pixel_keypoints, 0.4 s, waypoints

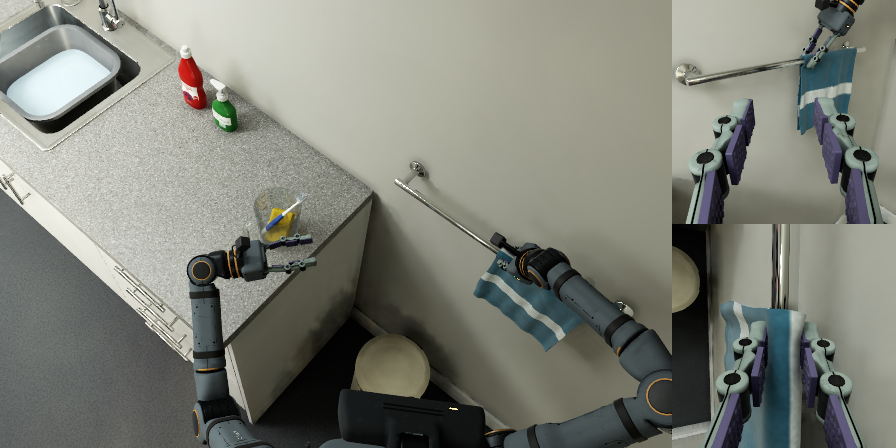R 399 80 1475, -8 -3 100, 60 -80 2, 21. L -66 60 1413, 98 -17 5, 18 85 -50, 44. Camera 1505, 5 -51 -86

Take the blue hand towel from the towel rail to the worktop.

R693558487670555488676545488 L416554498472559498467521498
